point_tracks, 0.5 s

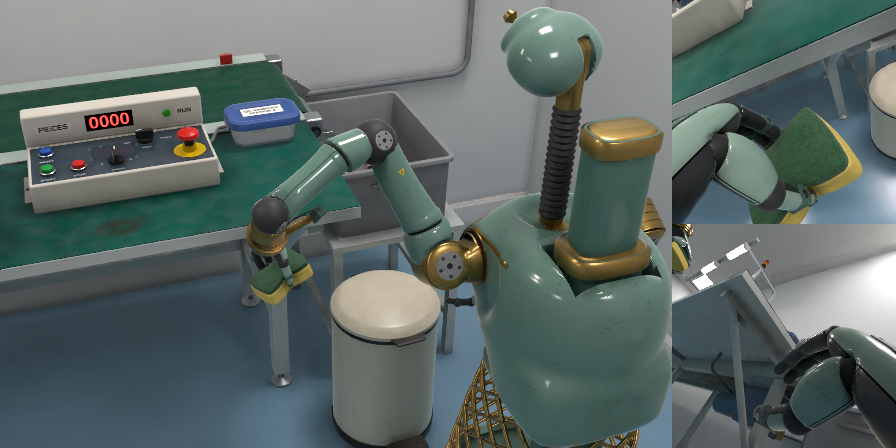R 236 139 1850, -97 17 17, -22 -90 -37, 34, tips 13 16 104, 18 63 105, 3 62 105. L -97 85 1506, 30 76 57, 62 30 -73, 39, tips 12 -12 105, 18 -63 106, 4 -63 106. Camera 1602, -1 -84 -54
0: (505.7, 280.6, 1.830)
1: (450.2, 300.8, 1.860)
2: (445.7, 278.2, 1.840)
3: (0.013, 0.016, 0.104)
4: (0.018, 0.063, 0.105)
5: (0.003, 0.062, 0.105)
10: (253.2, 219.2, 1.437)
11: (288.2, 279.3, 1.484)
12: (268.3, 267.3, 1.527)
13: (0.012, -0.012, 0.105)
14: (0.018, -0.063, 0.106)
15: (0.004, -0.063, 0.106)

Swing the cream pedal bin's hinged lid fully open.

0: (503.7, 298.7, 1.855)
1: (449.0, 318.4, 1.885)
2: (444.5, 296.2, 1.865)
5: (0.003, 0.063, 0.105)
10: (254.7, 243.3, 1.462)
11: (286.4, 300.0, 1.515)
12: (271.9, 290.9, 1.547)
13: (0.013, -0.021, 0.105)
14: (0.018, -0.059, 0.105)
15: (0.004, -0.059, 0.105)
